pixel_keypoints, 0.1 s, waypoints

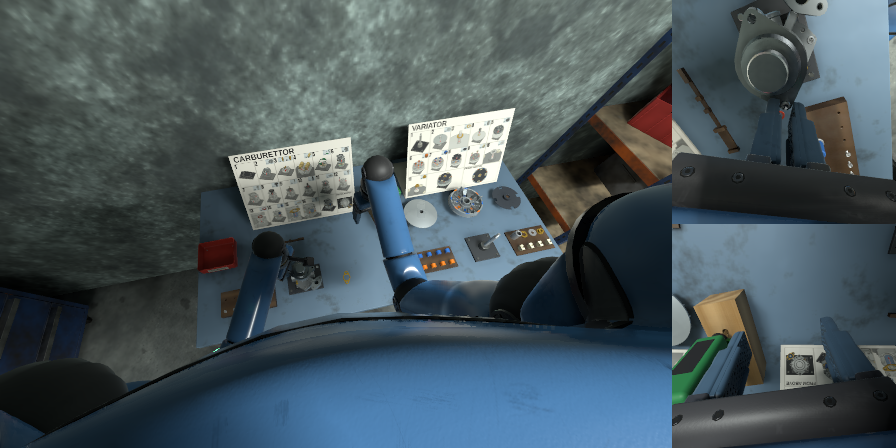R 102 -30 844, 0 46 89, -92 35 -18, 70. L -159 148 826, 1 42 91, -31 86 -40, 12. Base. Camera 930, 0 -46 -89

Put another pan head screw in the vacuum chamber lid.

R535454500542478500518492499 L442551501448575500451561500 B500500500
